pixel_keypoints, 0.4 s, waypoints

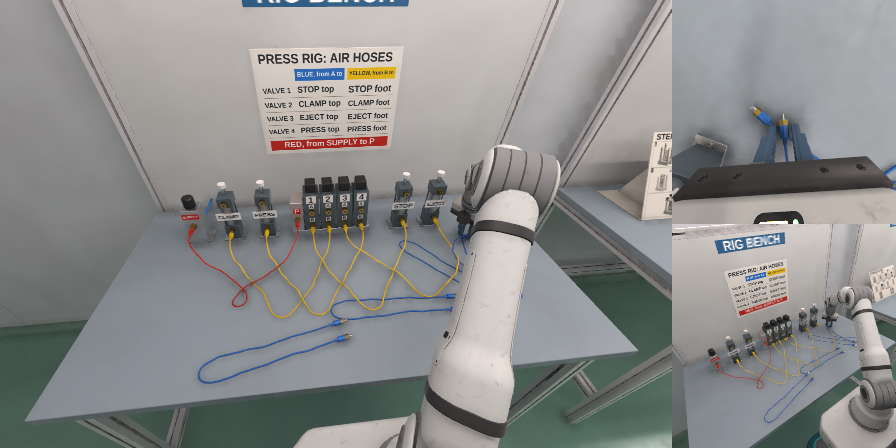R 423 32 911, 14 70 70, 56 53 -64, 21. Base. Head -6 40. Camera 1431, 0 -77 -64

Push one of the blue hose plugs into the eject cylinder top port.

R635474504622510504633520504 B500500500 E500500
